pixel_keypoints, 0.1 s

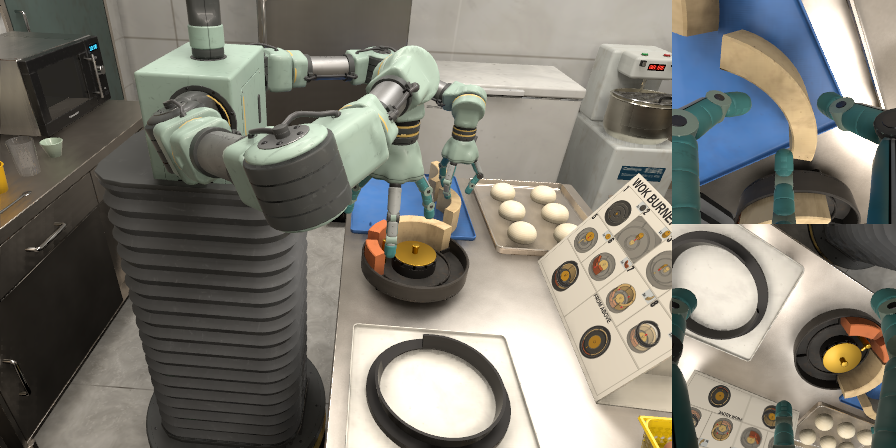R 90 -4 782, -3 85 53, 8 -53 85, 142, tips 0 -82 147, 71 41 147, -71 41 147. L 325 -98 1276, -3 85 53, 100 6 -5, 62, tips 0 39 147, 34 -19 147, -34 -19 147. Base. Camera 688, 3 -85 -53

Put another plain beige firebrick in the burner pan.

R559397500553535500551460500 L620406515628466515599463514t500500500i500500500m500500500 B500500500
